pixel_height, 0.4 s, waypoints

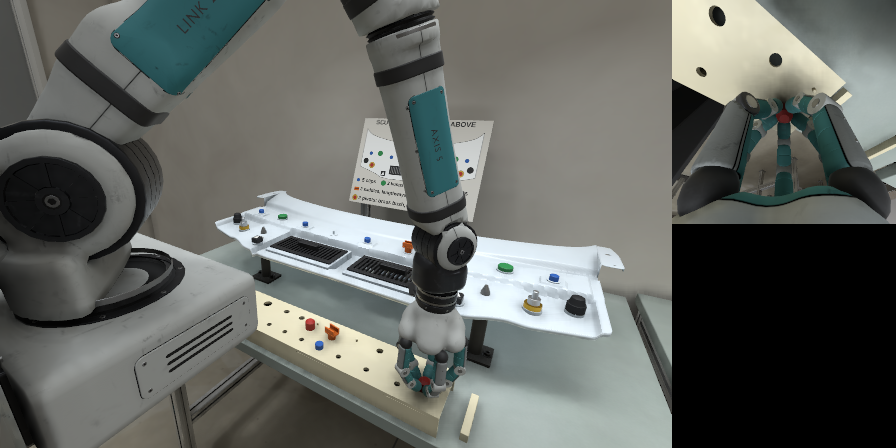R 154 422 425, 0 100 0, 63 0 -78, 17, tips 0 -16 146, 16 -5 146, 10 14 146, -9 13 146, -15 -5 146. Base. Camera 485, 0 33 95, 100 -1 0

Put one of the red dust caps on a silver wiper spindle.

R427369084500500500483t500513493i482505489m489485489r511485489l518506488
